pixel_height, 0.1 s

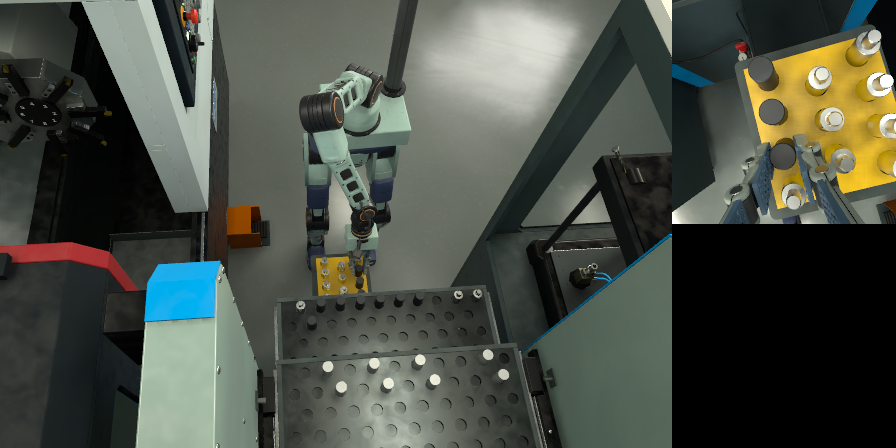R 139 1663 717, 2 97 -26, -100 0 -8, 24. Base. Camera 1723, 3 88 47, 100 -4 0

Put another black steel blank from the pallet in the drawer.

R358267062500500500490 B500500500
